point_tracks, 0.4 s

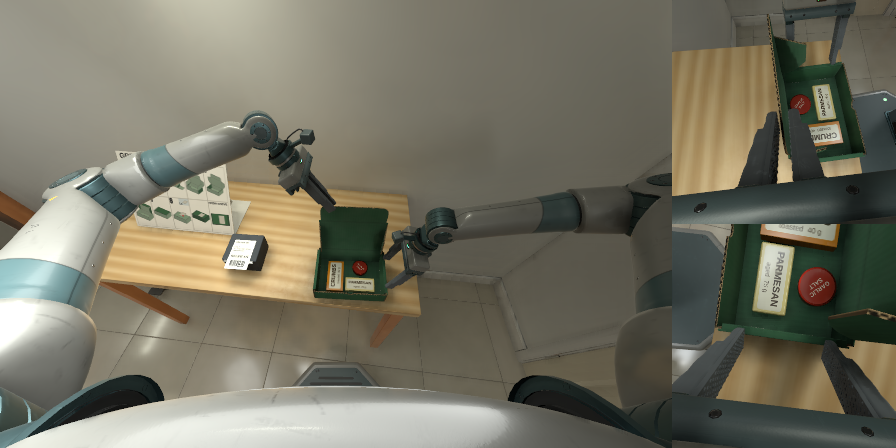R 173 152 731, -31 57 76, 5 -79 61, 90. L -16 -54 633, 57 57 59, -6 74 -67, 12. Base. Head 0 52. Camera 1570, 0 -61 -79
0: (408.5, 252.3, 0.639)
1: (389.6, 285.8, 0.697)
2: (386.5, 254.8, 0.764)
10: (301.3, 174.1, 0.563)
11: (328.7, 207.9, 0.623)
12: (329.6, 200.1, 0.644)
base: (0.000, 0.000, 0.000)
head: (0.001, 0.907)

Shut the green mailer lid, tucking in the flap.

0: (408.0, 253.8, 0.645)
1: (389.6, 286.9, 0.703)
2: (386.8, 256.0, 0.770)
10: (311.3, 184.6, 0.586)
11: (336.8, 216.2, 0.647)
12: (337.4, 208.4, 0.668)
head: (-0.001, 0.907)
